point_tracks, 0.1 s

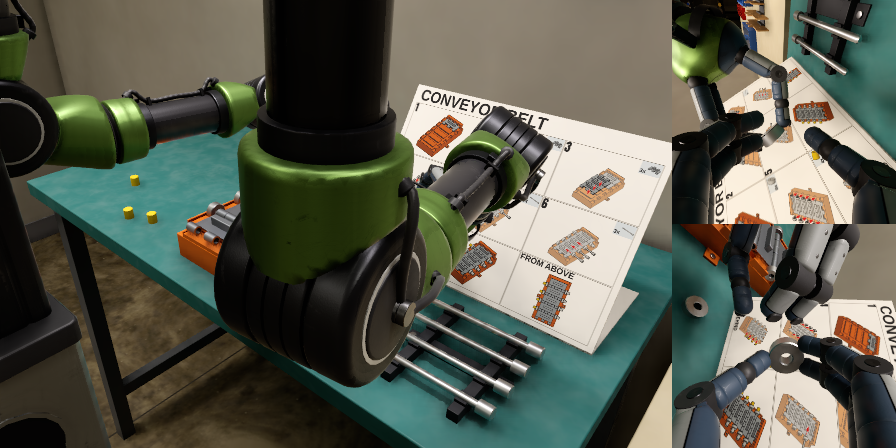R 134 -28 828, -15 -8 99, 22 -97 -5, 23, tips 0 -20 145, 12 21 146, -12 20 146. L 79 -28 834, 89 45 -10, -26 66 71, 36, tips 0 27 145, 12 -26 146, -12 -26 146. Base. Camera 1379, 0 -87 -50
0: (454.6, 208.6, 0.710)
1: (422.3, 218.1, 0.829)
2: (429.0, 189.7, 0.827)
3: (0.000, -0.020, 0.145)
4: (0.012, 0.021, 0.146)
5: (-0.012, 0.020, 0.146)
10: (317.2, 168.5, 0.845)
11: (382.2, 216.7, 0.853)
12: (394.6, 190.9, 0.814)
13: (0.000, 0.027, 0.145)
14: (0.012, -0.026, 0.146)
15: (-0.012, -0.026, 0.146)
base: (0.000, 0.000, 0.000)

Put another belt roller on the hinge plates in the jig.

0: (451.5, 210.6, 0.713)
1: (421.5, 212.6, 0.832)
2: (427.0, 194.4, 0.830)
3: (0.000, -0.007, 0.140)
4: (0.012, 0.011, 0.143)
5: (-0.012, 0.009, 0.142)
10: (311.8, 177.6, 0.841)
11: (382.1, 219.2, 0.839)
12: (393.2, 186.1, 0.822)
13: (0.000, 0.025, 0.145)
14: (0.012, -0.025, 0.146)
